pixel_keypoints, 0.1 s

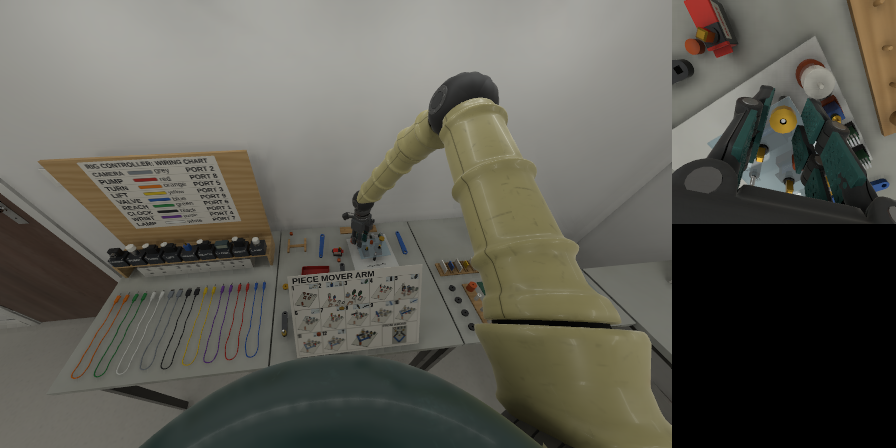R 108 73 1032, 1 71 71, 62 -56 55, 31. Base. Head -5 45. Camera 852, 0 -71 -71

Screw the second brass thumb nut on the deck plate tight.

R524494500520526504524518497 B500500500
